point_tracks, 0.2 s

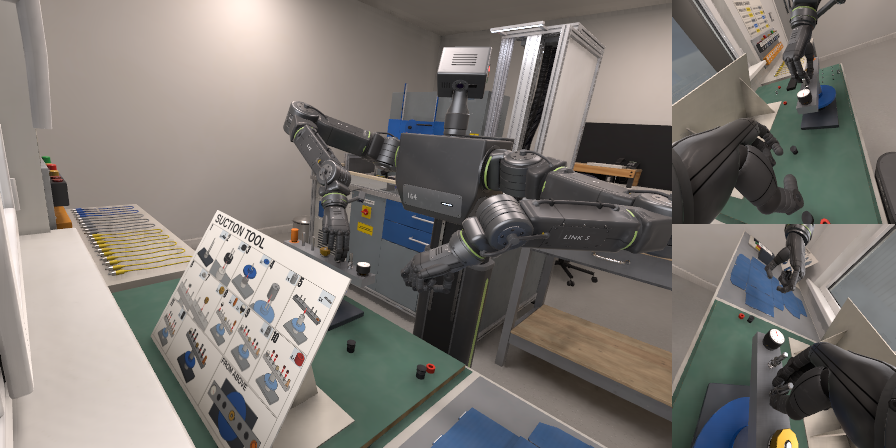R 7 76 846, -8 96 27, 16 28 -95, 7, tips 12 29 104, 20 49 106, 5 48 105, -8 35 53, -17 34 47. L 171 129 673, -2 86 51, 97 14 -19, 17, tips 14 -19 90, 14 -60 92, 5 -37 62, -8 -34 55, -18 -33 50. Base. Camera 1273, 8 -96 -27
0: (342.5, 206.4, 0.813)
1: (337.1, 252.4, 0.858)
2: (339.0, 256.5, 0.833)
3: (0.012, 0.029, 0.104)
4: (0.020, 0.049, 0.106)
5: (0.005, 0.048, 0.105)
6: (-0.008, 0.035, 0.053)
7: (-0.017, 0.034, 0.047)
10: (434.1, 237.6, 0.612)
11: (433.4, 291.4, 0.670)
12: (414.0, 288.1, 0.677)
13: (0.014, -0.019, 0.090)
14: (0.014, -0.060, 0.092)
15: (0.005, -0.037, 0.062)
16: (-0.008, -0.034, 0.055)
17: (-0.018, -0.033, 0.050)
base: (0.000, 0.000, 0.000)

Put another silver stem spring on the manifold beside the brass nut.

3: (0.013, 0.028, 0.104)
4: (0.020, 0.050, 0.106)
5: (0.005, 0.049, 0.105)
6: (-0.008, 0.034, 0.053)
10: (434.1, 237.6, 0.612)
11: (433.6, 291.4, 0.670)
12: (413.9, 288.1, 0.677)
13: (0.013, -0.019, 0.091)
